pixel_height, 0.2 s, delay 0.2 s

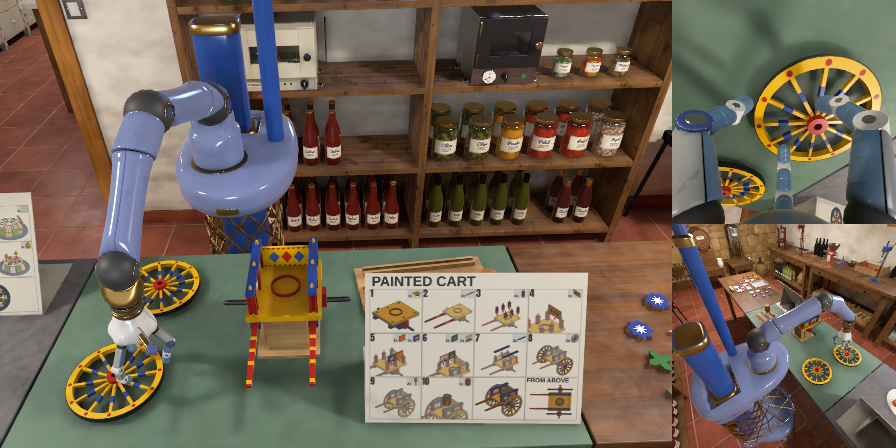R -428 878 707, -7 100 -1, -98 -7 -19, 78, tips 0 -47 147, 41 24 146, -41 23 146. Base. Camera 937, -1 60 80, 100 2 0

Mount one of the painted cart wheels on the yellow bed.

R144366036500500500501t500499500i500500500m500500500 B500500500
